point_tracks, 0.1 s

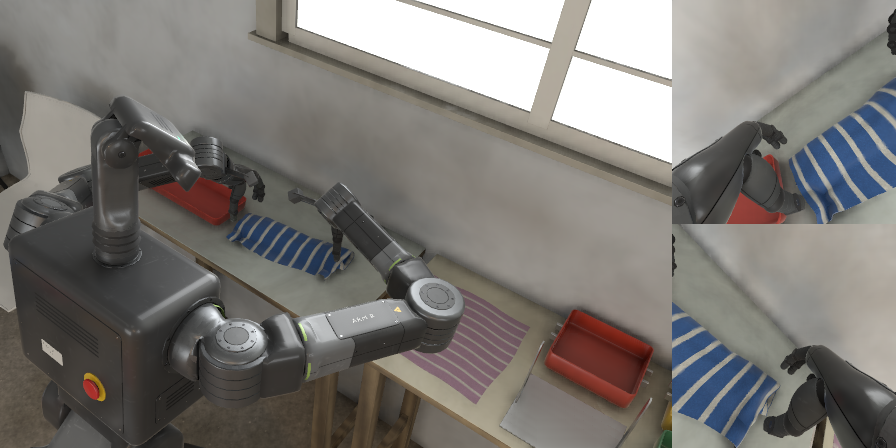R 20 45 1382, -6 75 65, 40 -58 71, 73, tips 15 3 125, 23 90 125, 6 90 125, -10 40 66, -21 39 60. L -216 -43 1459, -6 76 65, -51 54 -67, 78, tips 15 0 124, 24 -93 126, 7 -93 126, -10 -40 66, -22 -39 60. Base. Camera 1757, 7 -77 -64
0: (347.5, 202.0, 1.304)
1: (335.7, 255.4, 1.349)
2: (351.4, 230.8, 1.415)
3: (0.015, 0.003, 0.125)
4: (0.023, 0.090, 0.125)
5: (0.006, 0.090, 0.125)
6: (-0.010, 0.040, 0.066)
7: (-0.021, 0.039, 0.060)
10: (243.1, 164.2, 1.381)
11: (232.6, 215.8, 1.427)
12: (257.2, 194.7, 1.492)
13: (0.015, 0.000, 0.124)
14: (0.024, -0.093, 0.126)
15: (0.007, -0.093, 0.126)
16: (-0.010, -0.040, 0.066)
17: (-0.022, -0.039, 0.060)
base: (0.000, 0.000, 0.000)

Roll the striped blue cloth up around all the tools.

0: (347.8, 205.0, 1.315)
1: (334.6, 257.9, 1.359)
2: (351.7, 234.6, 1.425)
3: (0.015, 0.004, 0.124)
4: (0.023, 0.091, 0.125)
5: (0.006, 0.091, 0.125)
7: (-0.021, 0.039, 0.059)
10: (244.9, 167.5, 1.391)
11: (234.7, 219.3, 1.433)
12: (257.2, 197.8, 1.502)
13: (0.015, -0.001, 0.125)
14: (0.024, -0.094, 0.126)
15: (0.007, -0.094, 0.126)
17: (-0.021, -0.039, 0.059)
